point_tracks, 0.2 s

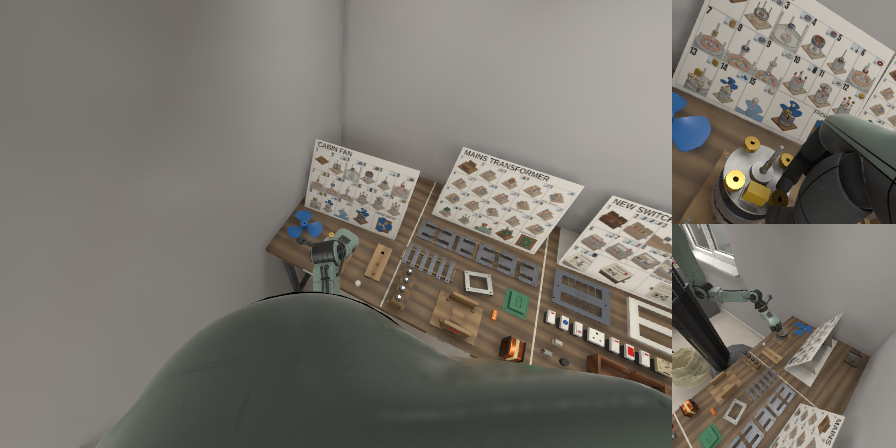R 7 101 996, -10 50 86, 58 -68 46, 6, tips 19 39 148, 21 75 149, 8 54 76, -14 51 68. Base. Head -17 57. Camera 1001, 0 -54 -84
0: (340.9, 235.8, 0.892)
1: (334.9, 253.7, 0.990)
2: (339.1, 248.4, 1.002)
3: (0.019, 0.039, 0.148)
4: (0.021, 0.075, 0.149)
5: (0.008, 0.054, 0.076)
6: (-0.014, 0.051, 0.068)
base: (0.000, 0.000, 0.000)
head: (-0.302, 1.001)

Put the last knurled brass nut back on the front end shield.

0: (340.2, 236.5, 0.891)
1: (334.7, 252.8, 0.992)
2: (339.0, 249.6, 0.999)
3: (0.020, 0.048, 0.146)
4: (0.022, 0.066, 0.147)
6: (-0.013, 0.051, 0.068)
